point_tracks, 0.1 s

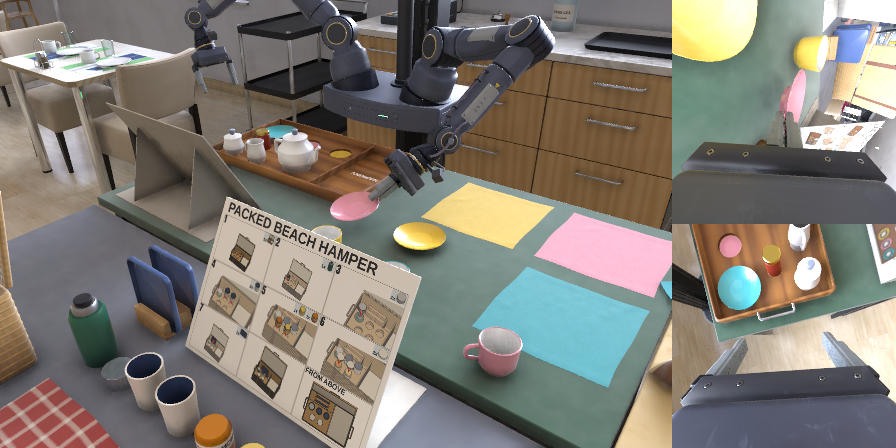R -395 -471 1853, 31 93 18, -76 36 -55, 109. L 97 -66 1359, -77 64 4, -54 -61 -58, 2. Base. Camera 711, -3 -86 -51
0: (206.4, 49.6, 1.832)
1: (235.1, 80.4, 1.888)
2: (202.0, 88.7, 1.818)
10: (411.0, 165.4, 1.354)
11: (371.6, 193.6, 1.353)
12: (376.0, 199.3, 1.366)
base: (0.000, 0.000, 0.000)

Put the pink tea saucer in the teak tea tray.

10: (411.8, 164.6, 1.354)
11: (372.5, 192.9, 1.353)
12: (376.5, 198.0, 1.365)
